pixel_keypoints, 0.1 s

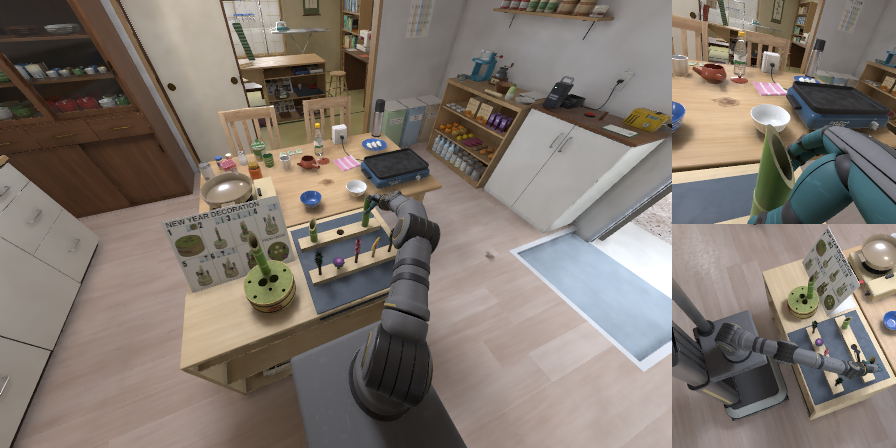R 145 -76 1016, -50 46 73, 30 -70 65, 58, tips 13 4 105, 17 74 106, 4 74 105. Base. Camera 847, 0 -68 -73

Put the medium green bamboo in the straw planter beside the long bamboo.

R548451500529480506532467494t500510500i500489500m500488500 B500500500
